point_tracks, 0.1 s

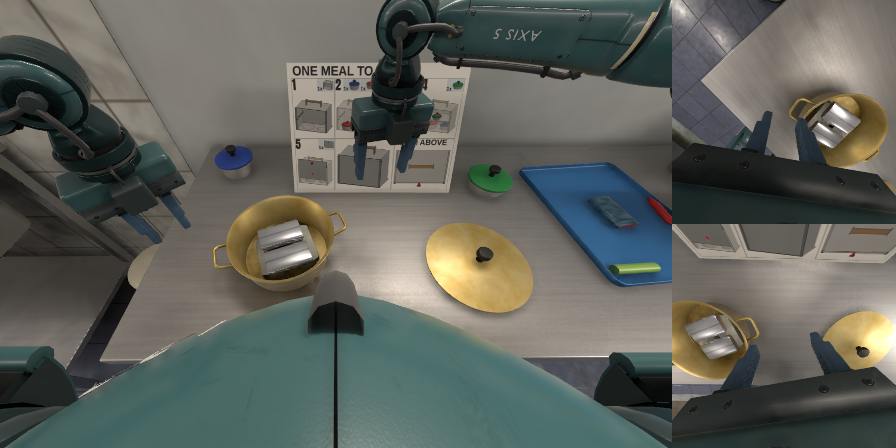R 82 -101 440, 0 62 79, 97 -19 16, 71. L -262 5 379, 0 62 79, 75 -52 41, 34. Base. Head 0 52. Camera 473, 0 -62 -79
0: (392.5, 99.9, 0.346)
1: (356.1, 171.2, 0.433)
2: (403.3, 163.2, 0.447)
10: (111.6, 164.5, 0.284)
11: (184.5, 217.5, 0.390)
12: (149.1, 235.7, 0.368)
base: (0.000, 0.000, 0.000)
head: (-0.001, 0.907)

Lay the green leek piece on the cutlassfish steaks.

0: (425.8, 89.8, 0.343)
1: (383.0, 162.6, 0.433)
2: (429.2, 156.6, 0.443)
10: (144.1, 161.7, 0.287)
11: (207.0, 214.2, 0.394)
12: (174.7, 233.8, 0.370)
